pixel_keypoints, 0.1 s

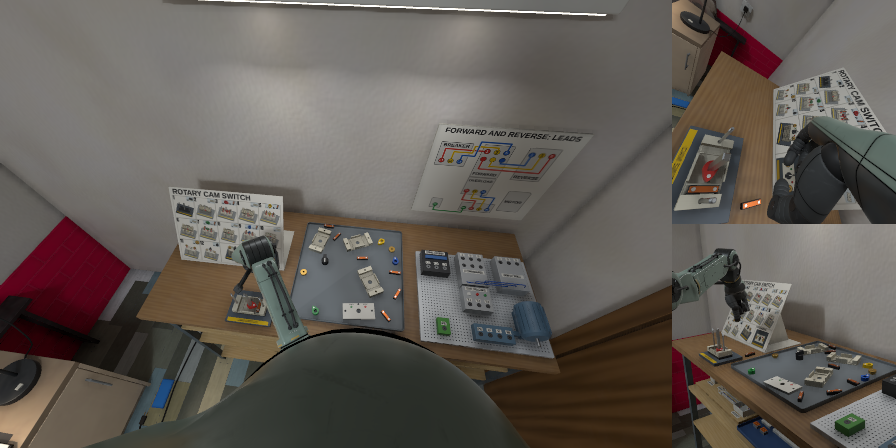R -266 154 930, 17 53 83, -79 -43 44, 12, tips 23 33 129, 23 77 130, 8 52 90, -13 49 80. Base. Camera 953, 0 -61 -79

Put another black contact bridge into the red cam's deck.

R412543519428568520423565513t500502499i500498499m500500499r500500499
